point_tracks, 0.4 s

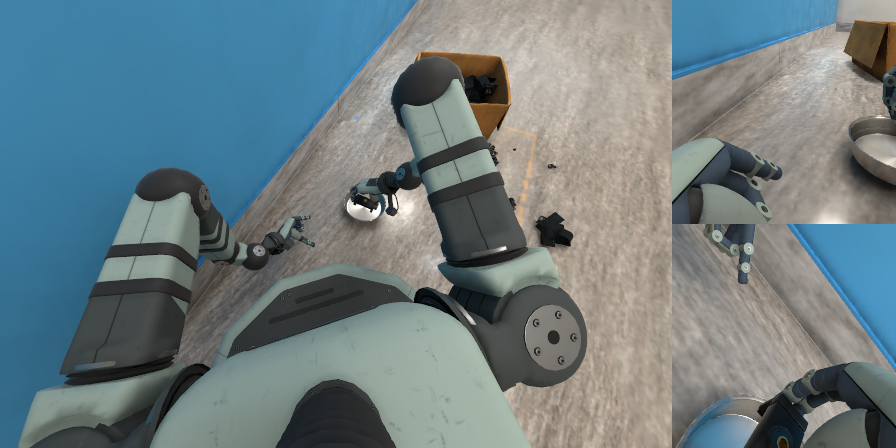R 92 -71 734, 0 45 89, -88 -42 21, 63, tips 13 0 105, 20 75 106, 5 75 105, -9 36 46. L -84 20 717, 76 15 63, 19 88 -45, 60, tips 13 11 103, 13 -88 104, 5 -37 62, -9 -34 56. Head -17 63. Camera 723, 0 -45 -89
0: (367.9, 178.1, 0.626)
1: (374.9, 206.3, 0.725)
2: (351.8, 196.2, 0.742)
3: (0.013, 0.000, 0.105)
4: (0.020, 0.075, 0.106)
5: (0.005, 0.075, 0.105)
6: (-0.009, 0.036, 0.046)
10: (273.9, 223.4, 0.642)
11: (310.7, 240.5, 0.700)
12: (307.2, 218.3, 0.735)
13: (0.013, 0.011, 0.103)
14: (0.013, -0.088, 0.104)
15: (0.005, -0.037, 0.062)
16: (-0.009, -0.034, 0.056)
head: (-0.300, 1.099)

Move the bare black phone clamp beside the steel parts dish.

0: (356.9, 186.5, 0.615)
1: (364.2, 210.7, 0.719)
2: (343.4, 206.6, 0.726)
3: (0.014, 0.015, 0.105)
4: (0.020, 0.068, 0.106)
5: (0.005, 0.068, 0.105)
6: (-0.009, 0.036, 0.047)
10: (273.9, 223.4, 0.642)
11: (310.7, 240.4, 0.700)
12: (307.2, 218.2, 0.735)
13: (0.013, 0.010, 0.103)
14: (0.013, -0.089, 0.104)
15: (0.005, -0.036, 0.062)
